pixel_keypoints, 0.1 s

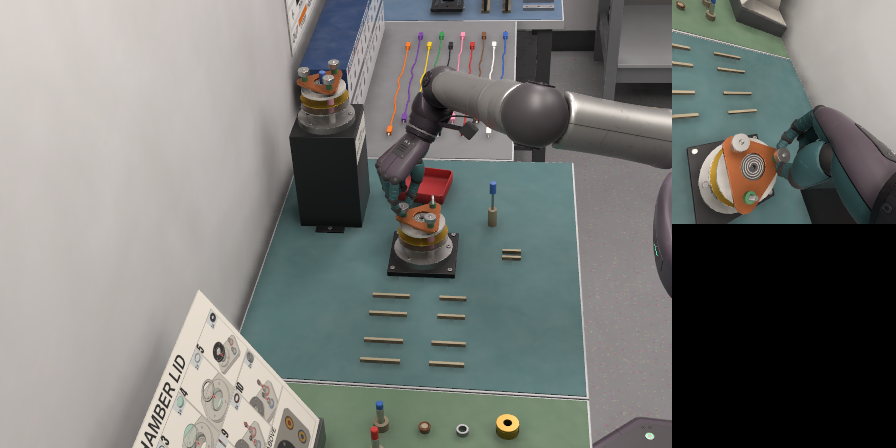R 131 -34 1797, 8 80 59, -80 40 -44, 4, tips 9 34 124, 18 61 125, 7 45 63, -10 42 56, -22 42 51. Base. Camera 1180, -8 -80 -60

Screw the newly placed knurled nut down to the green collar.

R565392500570469500562474502t509531487i502475488m500500500r500500500l501499500 B500500500
